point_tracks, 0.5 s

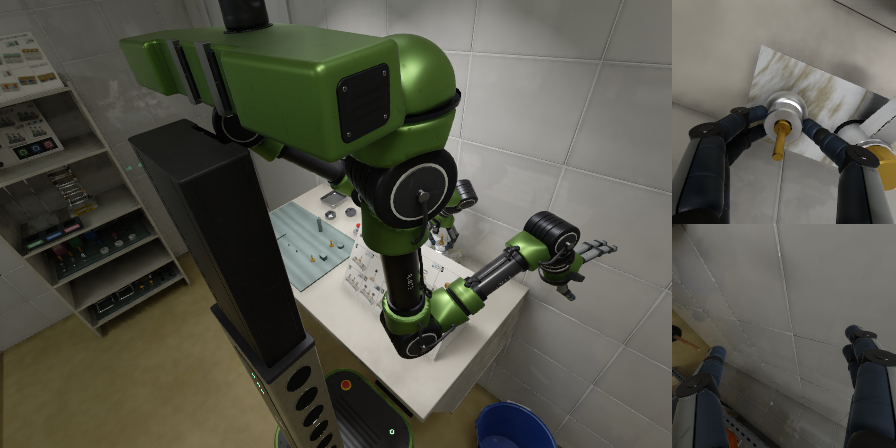R 612 117 782, 88 16 45, 33 -88 -34, 126, tips 0 -75 146, 12 74 147, -12 74 147. L 390 71 1193, 19 80 57, -82 -19 54, 36, tips 0 27 145, 12 -26 147, -12 -25 147. Base. Camera 939, -12 -78 -61
0: (558.6, 266.4, 0.728)
1: (569.3, 295.3, 0.806)
2: (605.0, 245.3, 0.757)
3: (0.000, -0.075, 0.146)
4: (0.012, 0.074, 0.147)
5: (-0.012, 0.074, 0.147)
10: (439.9, 215.8, 1.125)
11: (432.6, 240.5, 1.208)
12: (447.6, 243.8, 1.178)
13: (0.000, 0.027, 0.145)
14: (0.012, -0.026, 0.147)
15: (-0.012, -0.025, 0.147)
base: (0.000, 0.000, 0.000)

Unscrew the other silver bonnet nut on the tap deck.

10: (442.4, 214.7, 1.129)
11: (438.2, 236.8, 1.222)
12: (442.8, 247.7, 1.165)
13: (0.000, 0.034, 0.145)
14: (0.012, -0.031, 0.147)
15: (-0.012, -0.031, 0.147)
